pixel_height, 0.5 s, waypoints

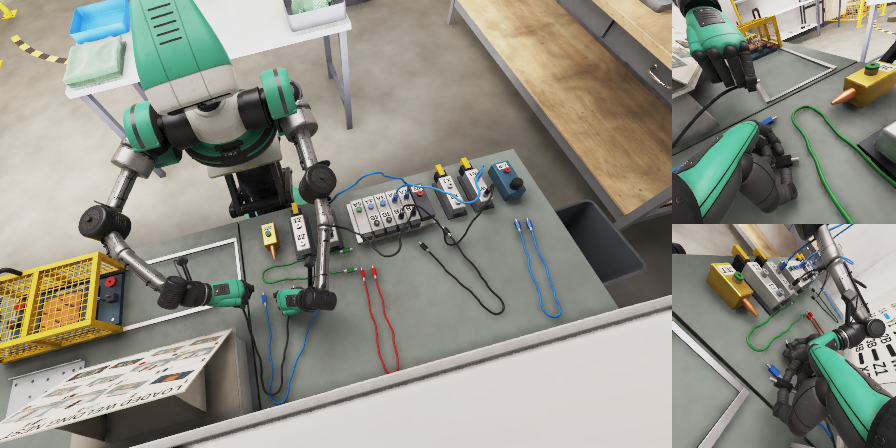R -368 926 233, 4 99 -13, 93 1 37, 1, tips 18 35 106, 19 57 107, 7 45 63, -10 43 56, -22 42 51. L -229 995 267, -5 94 34, 99 0 12, 11, tips 17 -29 106, 18 -65 107, 7 -44 74, -10 -40 66, -21 -39 60. Base. Camera 992, -8 89 45, 100 9 0

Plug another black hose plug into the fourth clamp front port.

R241298065500500500499t502515492i503486492m500500500r500500500l500500500 L292292000500500500501t501500500m500500500r500500500l500500500 B500500500
